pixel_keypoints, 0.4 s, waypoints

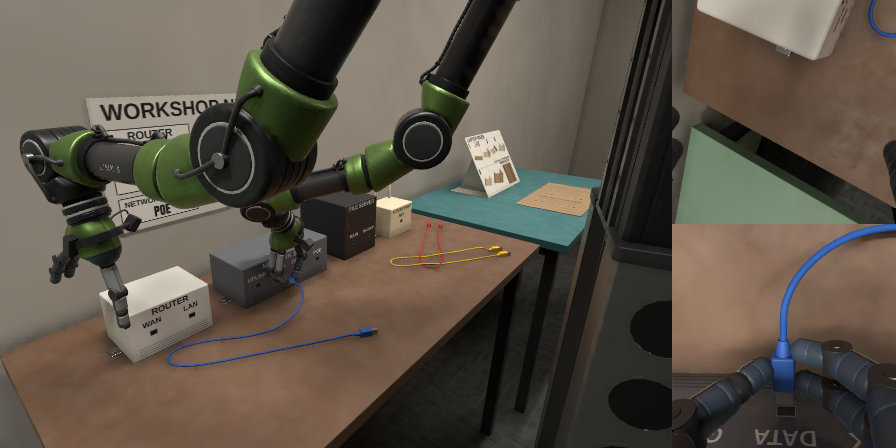R -111 129 966, 1 91 42, -62 33 -71, 11, tips 0 -15 145, 12 13 146, -12 13 146. L -400 117 656, -31 83 47, 84 47 -27, 126, tips 0 75 145, 12 -74 147, -12 -74 147. Base. Camera 514, 0 -94 -35

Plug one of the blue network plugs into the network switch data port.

R448510502455574499449579507t500506498i500494498m500496498 L259516500 B500500500
